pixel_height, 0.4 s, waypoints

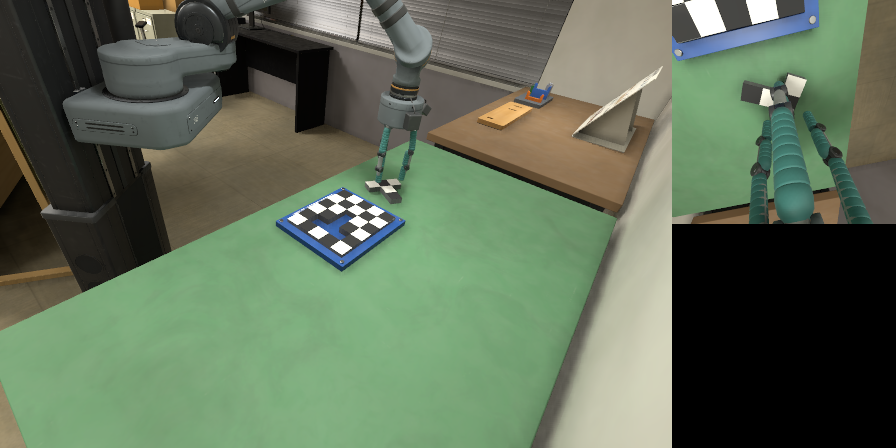R 177 426 813, 0 100 0, -98 0 19, 62. Base. Camera 478, 6 60 80, 100 -9 0

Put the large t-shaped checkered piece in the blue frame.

R385179029500499500500 B500500500
